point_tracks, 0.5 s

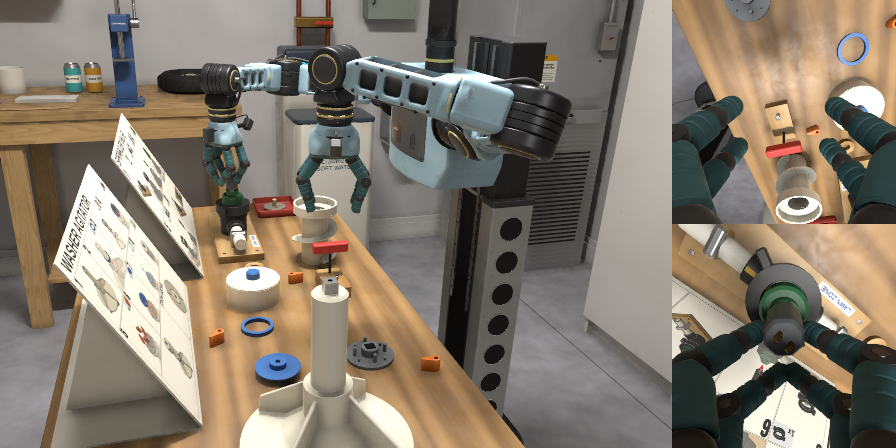R -252 -104 1377, -2 93 37, 81 23 -53, 21, tips 19 -18 130, 19 19 130, -19 7 129, -19 -3 129. L -5 -39 1023, -2 93 37, -100 -1 -3, 59, tips 19 38 131, 19 -38 131, -19 -38 131, -19 38 131. Base. Camera 568, 2 -93 -37
0: (221.7, 125.0, 1.333)
1: (217.7, 175.6, 1.388)
2: (230.6, 179.0, 1.366)
3: (0.019, -0.018, 0.130)
4: (0.019, 0.019, 0.130)
5: (-0.019, 0.007, 0.129)
6: (-0.019, -0.003, 0.129)
10: (333.5, 129.9, 0.979)
11: (308.6, 199.7, 1.022)
12: (355.5, 200.3, 1.024)
13: (0.019, 0.038, 0.131)
14: (0.019, -0.038, 0.131)
15: (-0.019, -0.038, 0.131)
16: (-0.019, 0.038, 0.131)
base: (0.000, 0.000, 0.000)

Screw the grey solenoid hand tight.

0: (220.1, 124.1, 1.339)
1: (220.7, 174.7, 1.393)
2: (224.7, 177.7, 1.373)
3: (0.019, 0.007, 0.119)
4: (0.018, -0.018, 0.108)
5: (-0.019, -0.026, 0.105)
6: (-0.019, 0.029, 0.104)
10: (333.6, 129.9, 0.979)
11: (308.7, 199.6, 1.022)
12: (355.8, 200.2, 1.024)
13: (0.019, 0.037, 0.131)
14: (0.019, -0.037, 0.131)
15: (-0.019, -0.037, 0.131)
16: (-0.019, 0.037, 0.131)
